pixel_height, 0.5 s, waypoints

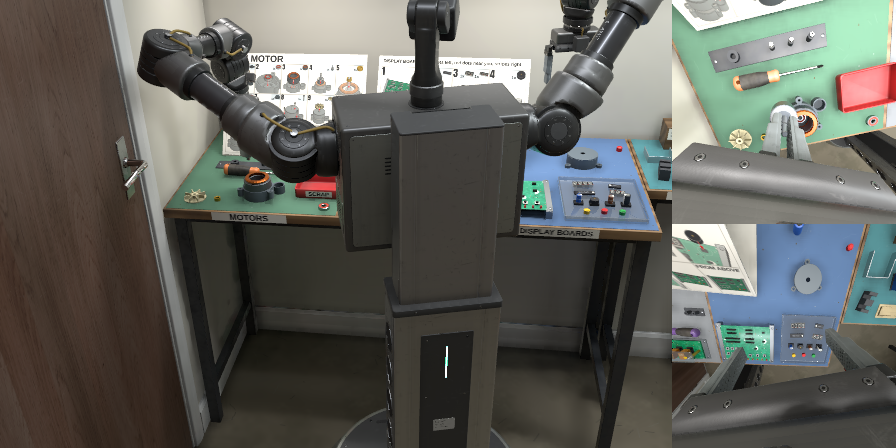R 559 679 1809, 0 100 0, 99 0 11, 110. L -275 815 1827, 7 99 11, 82 1 -57, 9. Base. Camera 962, -2 51 86, 100 4 0

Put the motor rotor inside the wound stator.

R570076283500500500500 L252148138499500500497 B500500500
